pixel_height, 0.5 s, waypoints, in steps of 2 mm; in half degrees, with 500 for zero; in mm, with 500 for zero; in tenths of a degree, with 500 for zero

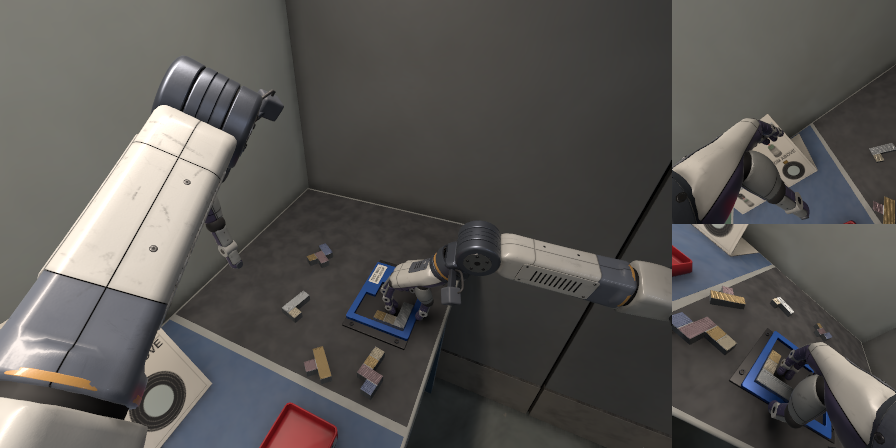R 109 590 469, -2 100 -1, -89 -1 46, 39, tips 15 18 124, 24 73 126, 6 73 125, -10 42 59, -22 41 53. L -198 291 346, 0 100 0, 89 0 -46, 96, tips 15 12 123, 21 -106 124, 4 -106 125, -13 -107 122, -28 -104 102. Base. Camera 1481, -4 60 80, 100 6 0

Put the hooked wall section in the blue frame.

R384298460500506500501t500500500i500501500m501501500r500499506l500499504 L199246595 B500500500
